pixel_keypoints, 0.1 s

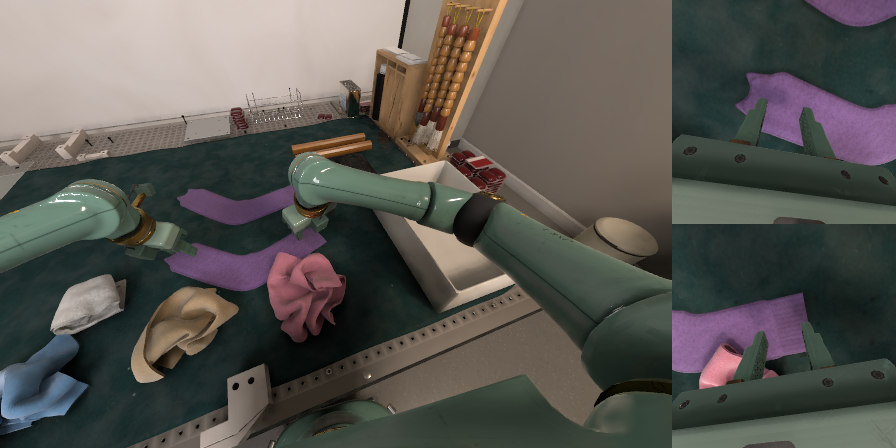R -73 16 568, -17 45 87, 77 -49 41, 42. L -367 62 533, 3 41 91, 99 9 -8, 41. Base. Camera 1290, 0 -65 -76

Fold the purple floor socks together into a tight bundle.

R473480528458524522480504525 L306517531359544526335539526 B500500500
